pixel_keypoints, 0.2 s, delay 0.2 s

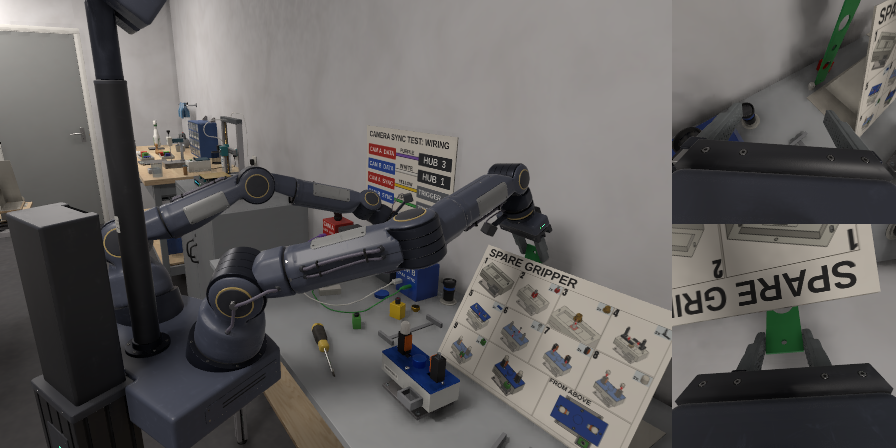R 477 68 1047, 47 74 48, -44 -28 86, 48. L 264 79 1221, 81 59 4, -18 30 -94, 110. Base. Camera 1497, 0 -95 -30

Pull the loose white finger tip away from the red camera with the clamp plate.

R678482512700543518681531508 L558503500 B500500500
